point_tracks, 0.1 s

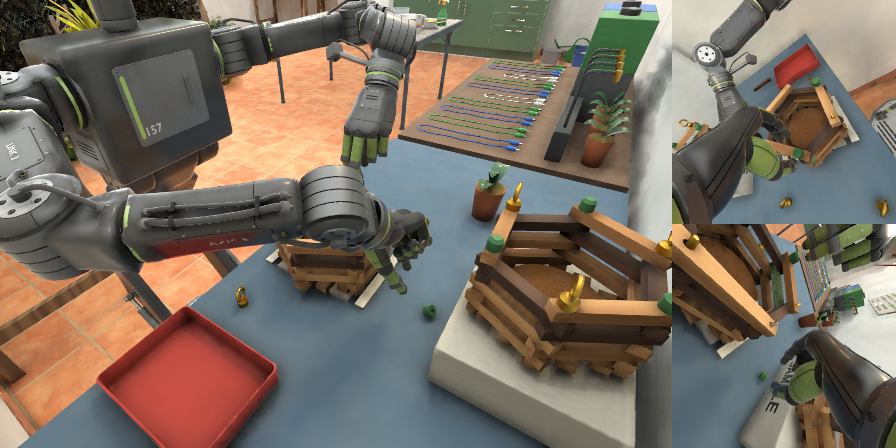R 101 74 527, 43 79 45, 31 -59 74, 19, tips 15 23 125, 15 70 125, 6 43 74, -10 40 66, -21 39 60. L 44 -106 646, 2 79 62, 40 -57 72, 33, tips 15 -23 125, 23 -71 125, 6 -71 125, -10 -40 66, -21 -39 59. Base. Camera 482, -3 -78 -62
0: (371.7, 208.2, 0.473)
1: (400.1, 282.0, 0.512)
2: (404.5, 264.0, 0.541)
3: (0.015, 0.023, 0.125)
4: (0.015, 0.070, 0.125)
5: (0.006, 0.043, 0.074)
6: (-0.010, 0.040, 0.066)
7: (-0.021, 0.039, 0.060)
10: (360.8, 99.2, 0.572)
11: (363.8, 158.6, 0.665)
12: (353.6, 171.7, 0.627)
13: (0.015, -0.023, 0.125)
14: (0.023, -0.071, 0.125)
15: (0.006, -0.071, 0.125)
16: (-0.010, -0.040, 0.066)
17: (-0.021, -0.039, 0.059)
base: (0.000, 0.000, 0.000)

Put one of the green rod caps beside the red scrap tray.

0: (375.8, 216.0, 0.487)
1: (406.0, 288.0, 0.521)
2: (410.9, 269.9, 0.550)
4: (0.015, 0.071, 0.126)
5: (0.006, 0.044, 0.073)
6: (-0.010, 0.040, 0.065)
7: (-0.022, 0.039, 0.059)
10: (360.8, 99.3, 0.572)
11: (363.8, 158.6, 0.665)
12: (353.6, 171.8, 0.627)
13: (0.015, -0.023, 0.124)
17: (-0.022, -0.039, 0.059)
